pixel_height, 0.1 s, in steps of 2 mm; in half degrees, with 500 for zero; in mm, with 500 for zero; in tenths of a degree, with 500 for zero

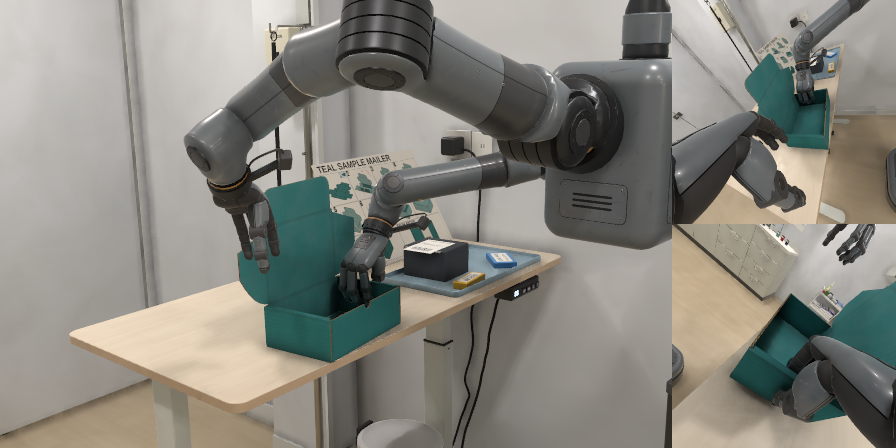R 49 468 1442, -1 100 -1, -64 -1 -77, 3, tips 16 31 123, 24 50 125, 6 51 124, -13 53 119. L -119 286 1126, 17 98 0, 1 0 -100, 70, tips 17 -3 124, 28 -90 125, 6 -90 125, -16 -90 121. Base. Camera 1392, -1 21 98, 100 3 0

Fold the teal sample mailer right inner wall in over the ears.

R364301459499500500497t506535484i498478489m500489494r500498499 L263255551499500499501t500500500i500500500r500500500 B538499472
